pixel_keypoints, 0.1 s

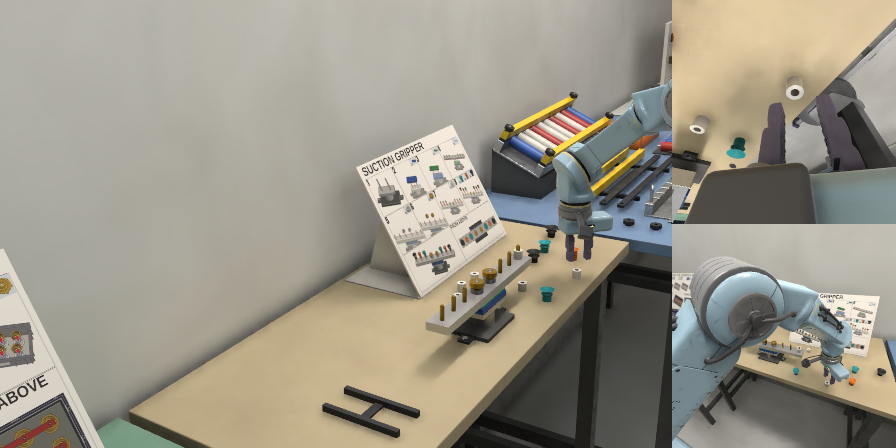R 503 66 1690, 5 94 34, 98 -10 14, 28. Base. Camera 715, -5 -94 -34

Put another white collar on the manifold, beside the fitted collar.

R736474502722554502743551502 B500500500
